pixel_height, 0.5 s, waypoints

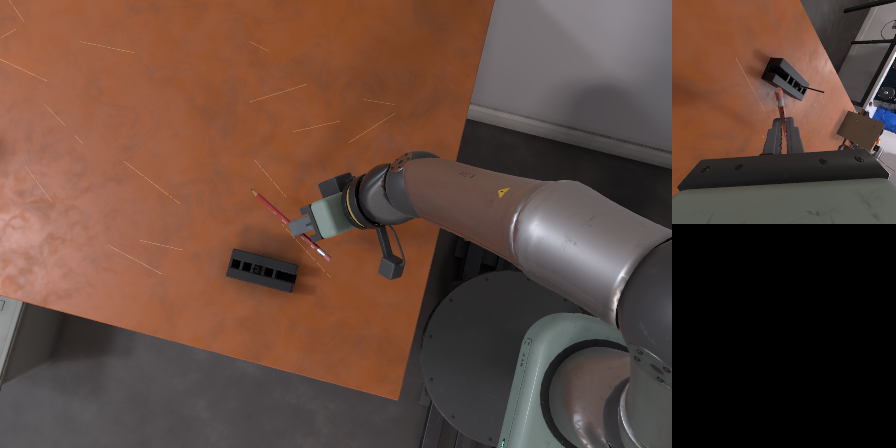R -56 858 89, -65 75 -13, -67 -65 -35, 6. Camera 957, -1 99 11, 100 1 0

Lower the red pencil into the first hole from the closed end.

R253252140437568496494
